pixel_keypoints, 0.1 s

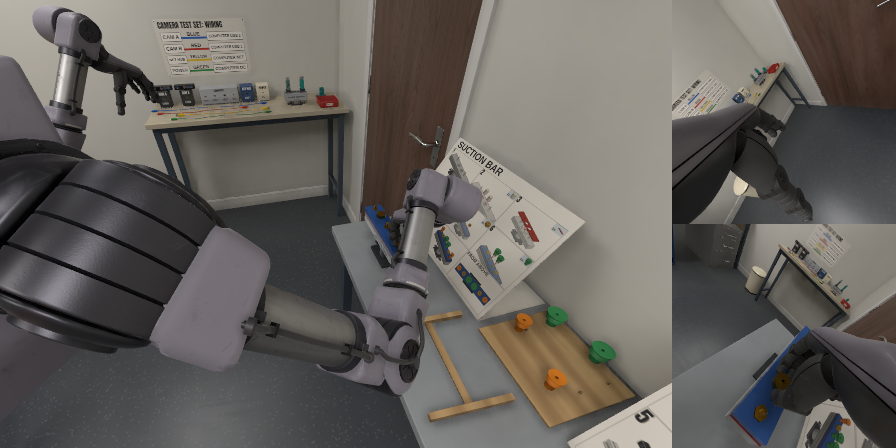R 166 54 776, 0 78 62, -47 -55 69, 20, tips 15 30 124, 22 65 125, 5 65 125, -11 40 65, -27 38 59. L -556 -337 873, -1 79 62, -35 58 -74, 96, tips 15 12 123, 26 -105 124, 5 -106 125, -16 -106 122, -40 -102 103. Base. Camera 623, 1 -79 -62

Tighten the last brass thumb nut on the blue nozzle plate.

R572471502567535508563526495t502521494i499492498m500490496r500500497l500500497 L286250500 B500500500
